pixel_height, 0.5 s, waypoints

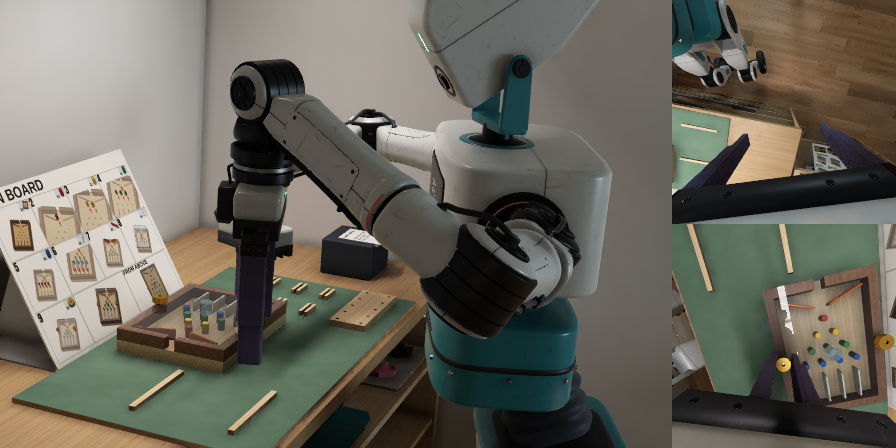R -99 667 1753, -1 100 0, -75 -1 66, 24. L -58 444 1134, 0 100 0, -2 0 -100, 128. Base. Camera 733, 2 27 96, 100 -7 0

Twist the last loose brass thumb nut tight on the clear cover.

R252315066499623499476 L255327289 B500500500
